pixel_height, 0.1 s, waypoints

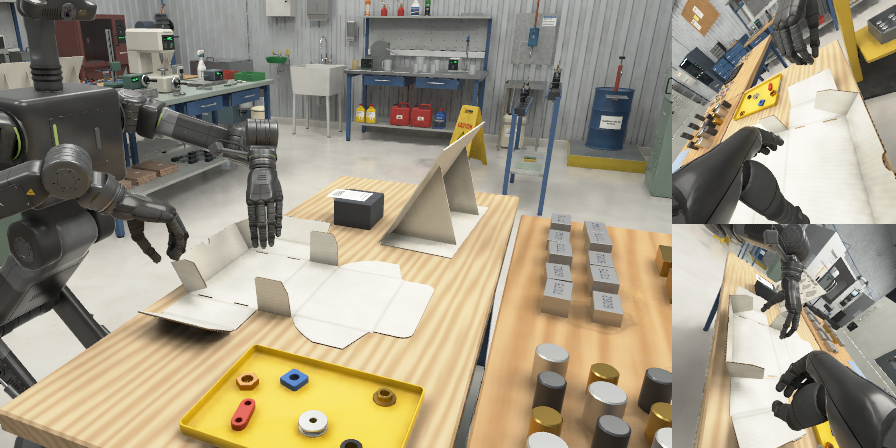R -314 401 881, 14 99 6, 82 -15 55, 11, tips 15 34 124, 21 60 125, 4 60 125, -13 61 122, -28 63 109. L -166 434 1071, 1 100 0, -11 0 99, 96, tips 15 11 123, 21 -105 125, 4 -105 125, -13 -104 122, -28 -103 103. Base. Camera 538, 0 36 93, 100 -1 0

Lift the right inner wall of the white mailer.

R154273118521541509501t500500500i500500500m500499499r500500500l500500500 L258233100500498501500t500500500i500500500m500500500r500500500l500500500 B500500500
